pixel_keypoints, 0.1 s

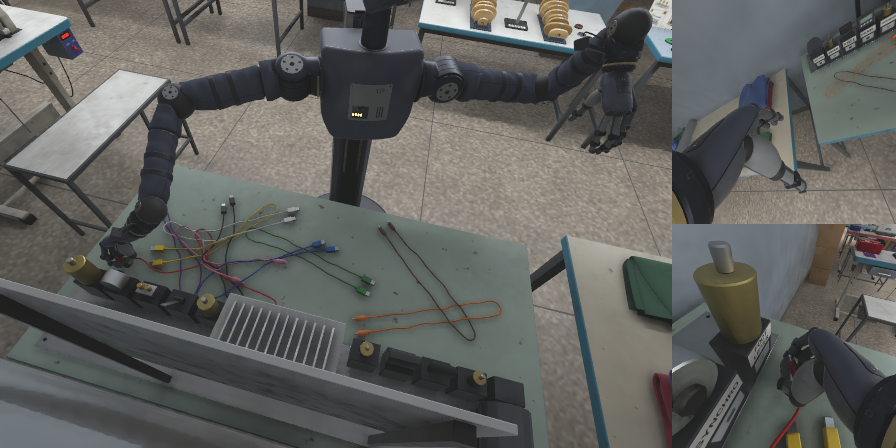R -608 123 898, -15 89 42, -98 -20 8, 0, tips 16 41 106, 20 50 107, 7 45 62, -11 43 55, -22 42 50. L 613 -227 790, -5 57 82, -6 -82 57, 96, tips 15 12 123, 21 -106 124, 4 -106 125, -13 -107 122, -28 -104 102. Base. Camera 862, 5 -57 -82

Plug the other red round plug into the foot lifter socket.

R279502506292560509282557509t502508495i501493495m500500500r500500500l500500500 L783296500 B500500500
